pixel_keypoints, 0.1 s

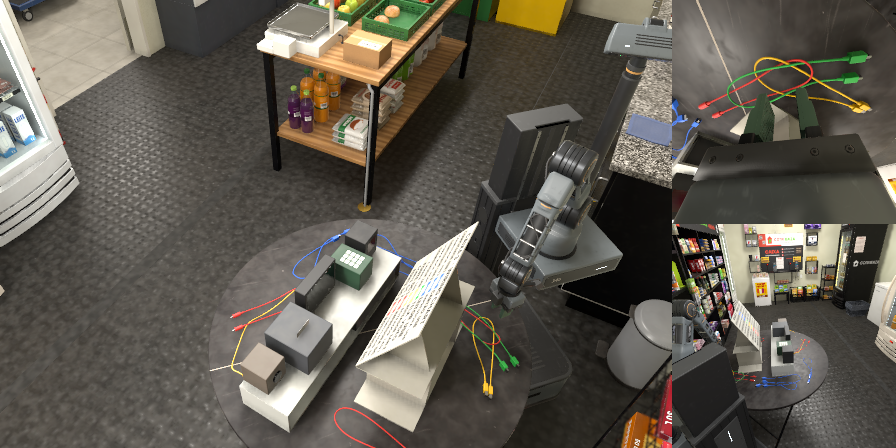R 515 263 1717, -1 70 72, 42 65 -63, 30. Base. Camera 1535, 1 -70 -72

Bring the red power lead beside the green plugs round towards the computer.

R674601494658625495672646493 B500500500
